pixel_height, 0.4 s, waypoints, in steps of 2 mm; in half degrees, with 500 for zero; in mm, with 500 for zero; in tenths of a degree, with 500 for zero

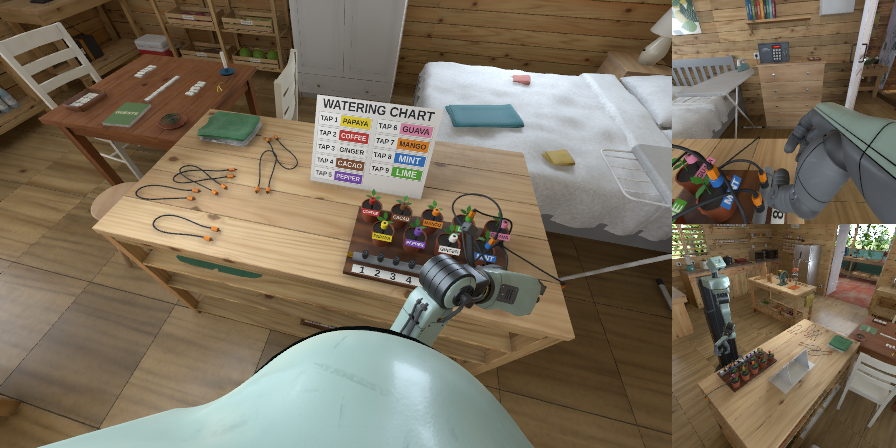R 384 567 280, 37 76 53, 88 -11 -46, 15, tips 22 32 128, 23 81 131, 8 53 90, -13 48 80. Base. Camera 1548, 0 79 61, 100 0 0

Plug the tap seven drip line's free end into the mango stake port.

R548279498462460492500t500500500i500500500m500500500r500500500 B500500500
